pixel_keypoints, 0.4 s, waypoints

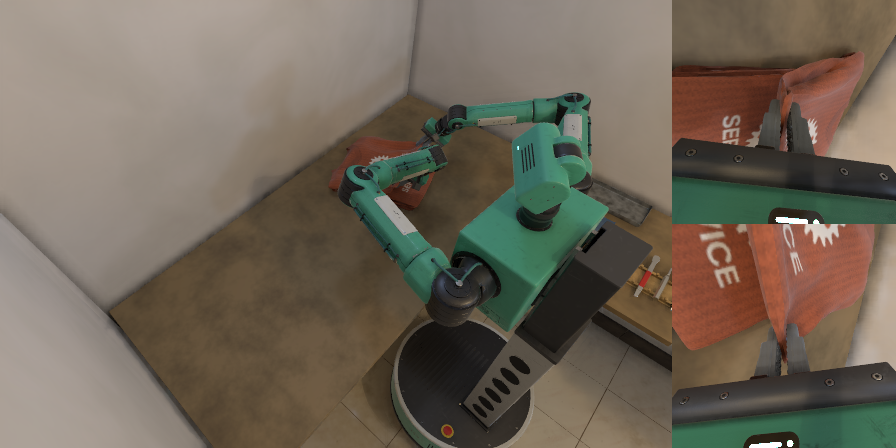R 345 -325 1684, -49 33 81, -76 -61 -21, 7. L 228 -154 1555, -50 32 81, -75 -62 -22, 8. Base. Camera 1242, -3 -62 -78

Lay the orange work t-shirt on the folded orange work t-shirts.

R608367505589391504586387506 L585427505562444506566448504 B500500500
